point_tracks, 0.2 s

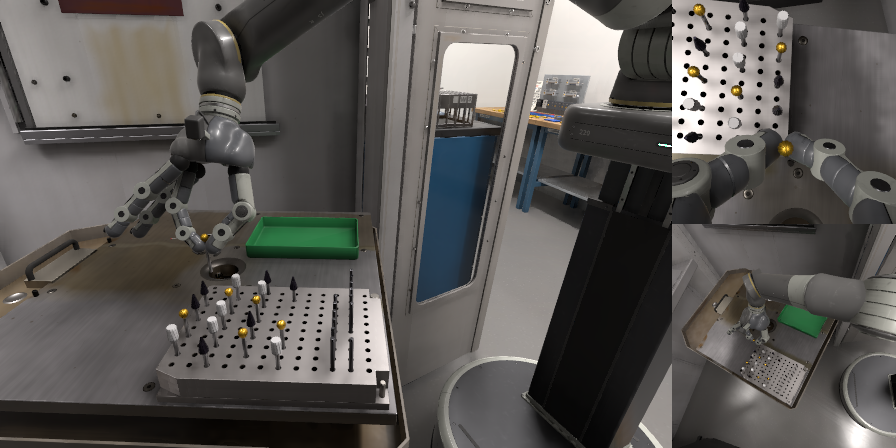R -189 22 509, -9 99 -5, -100 -9 0, 0, tips 0 -13 175, 30 115 165, 0 10 177, -30 114 165. Base. Camera 359, 0 -91 -41
0: (213.9, 156.8, 0.514)
1: (211.9, 238.9, 0.509)
2: (198.2, 237.7, 0.509)
3: (0.000, -0.013, 0.175)
4: (0.030, 0.115, 0.165)
5: (0.000, 0.010, 0.177)
6: (-0.030, 0.114, 0.165)
base: (0.000, 0.000, 0.000)

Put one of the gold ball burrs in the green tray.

0: (214.3, 156.2, 0.515)
1: (212.8, 238.2, 0.510)
2: (198.8, 236.9, 0.510)
3: (0.000, -0.005, 0.172)
4: (0.030, 0.107, 0.170)
5: (0.000, -0.004, 0.171)
6: (-0.030, 0.106, 0.170)
